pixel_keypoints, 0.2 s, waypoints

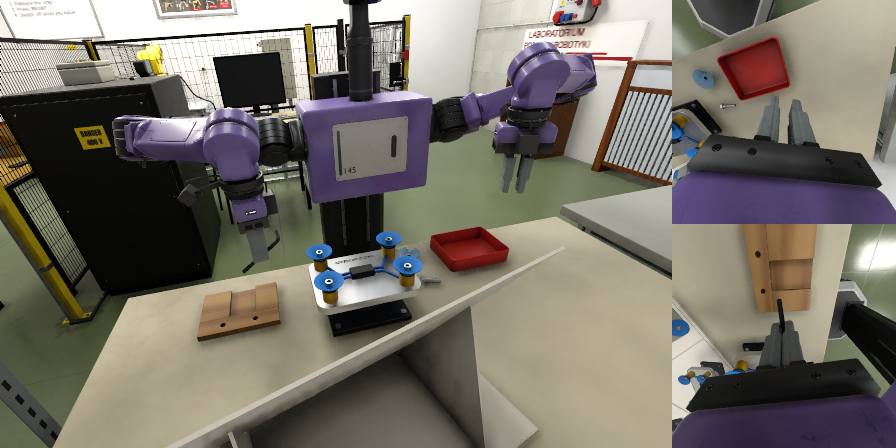R -141 53 582, 8 86 50, -36 -45 82, 6. L 361 -79 645, 7 87 49, 96 7 -26, 17. Camera 1254, -7 -87 -49

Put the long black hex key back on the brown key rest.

R417478540410568523410558515 L687352499
